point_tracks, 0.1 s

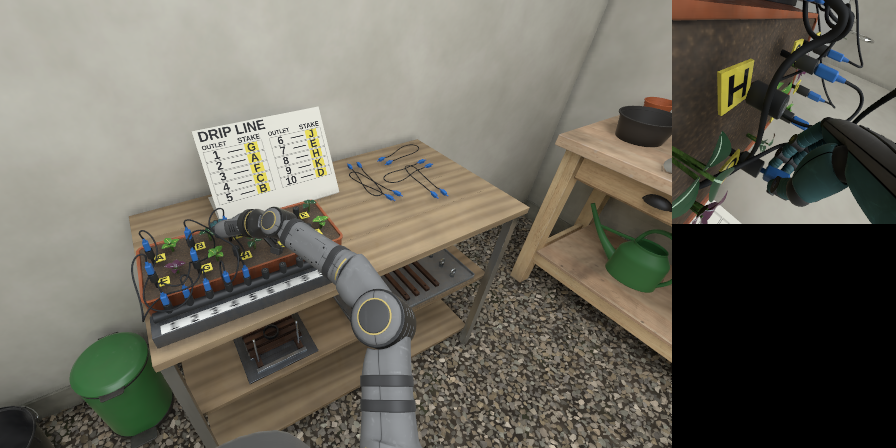R -280 0 905, -33 -20 92, -93 24 -28, 7, tips 9 30 104, 19 48 106, 4 50 106. Base. Camera 1544, 0 -78 -63
0: (227.6, 233.8, 0.794)
1: (230.3, 221.6, 0.908)
2: (219.6, 224.1, 0.901)
3: (0.009, 0.030, 0.104)
4: (0.019, 0.048, 0.106)
5: (0.004, 0.050, 0.106)
base: (0.000, 0.000, 0.000)

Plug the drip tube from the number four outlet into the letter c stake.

0: (229.0, 236.2, 0.799)
1: (230.3, 224.4, 0.912)
2: (222.4, 226.3, 0.907)
3: (0.017, 0.059, 0.090)
4: (0.017, 0.029, 0.096)
5: (0.004, 0.038, 0.100)
